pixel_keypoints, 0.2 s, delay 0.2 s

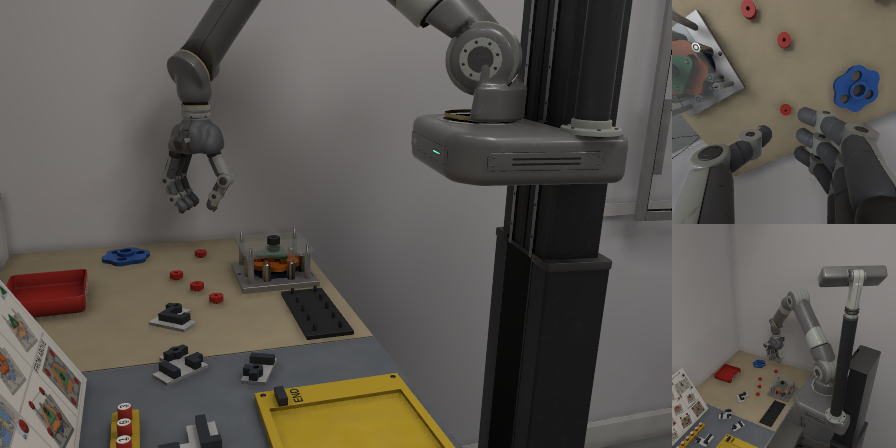R -293 -52 1379, -1 96 28, -97 -7 21, 32, tips 0 -28 176, 30 26 178, 0 27 178, -30 27 178. Base. Camera 467, 2 -96 -28

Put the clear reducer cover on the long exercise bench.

R361380500397466492332459508t500443503i500581491m500554502r500588486 B500500500
